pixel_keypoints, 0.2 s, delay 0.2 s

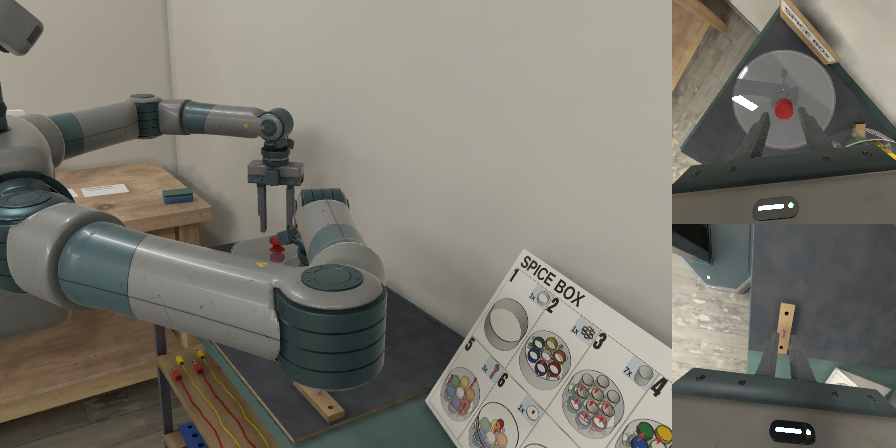R -27 225 1006, -2 93 35, 85 -17 50, 19. L -148 9 1560, -2 93 36, 99 7 -12, 54. Base. Camera 646, 2 -94 -35

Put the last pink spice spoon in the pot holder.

R482609501 L439435500 B500500500
